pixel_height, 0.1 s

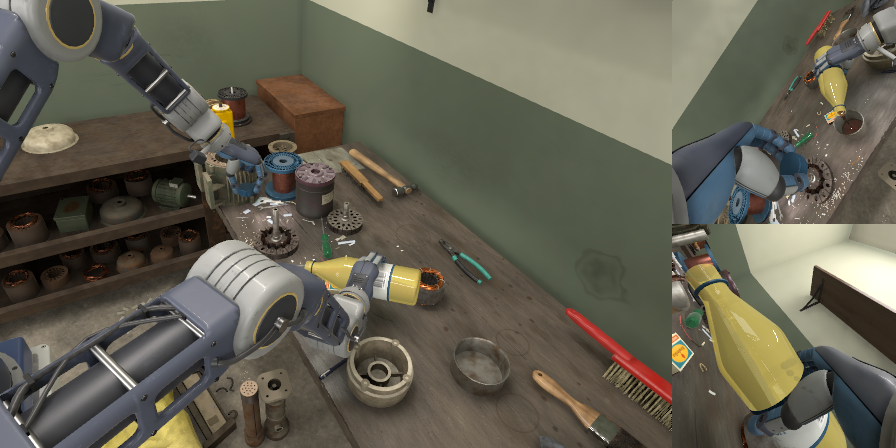R 113 662 669, 42 68 60, 13 -70 70, 68, tips 14 -2 105, 17 79 105, 3 79 105, -11 80 102. L -163 517 786, 0 100 0, -94 0 -33, 26, tips 14 -18 105, 20 -56 105, 4 -56 105, -8 -36 47. Camera 768, 3 61 79, 100 -6 0

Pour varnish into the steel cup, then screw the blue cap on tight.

R369278106500500500485t501538496i500480500m501488499r500496501 L247186251500500500486t500475492i498511497m500514494r500500500
